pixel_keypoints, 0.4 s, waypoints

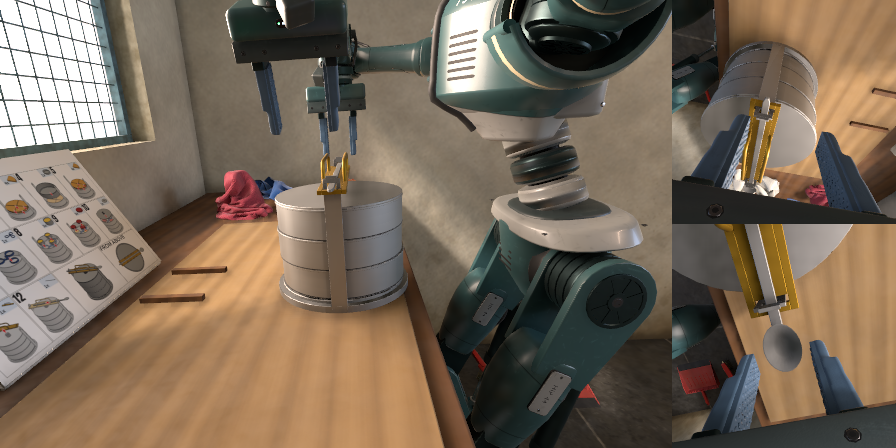R 8 -149 780, 7 96 28, -100 5 7, 42. L -36 -118 444, 8 76 64, -100 4 8, 55. Base. Camera 306, -6 -96 -28

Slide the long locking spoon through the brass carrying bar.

R495258594513344590484347589 L450167500 B500500500
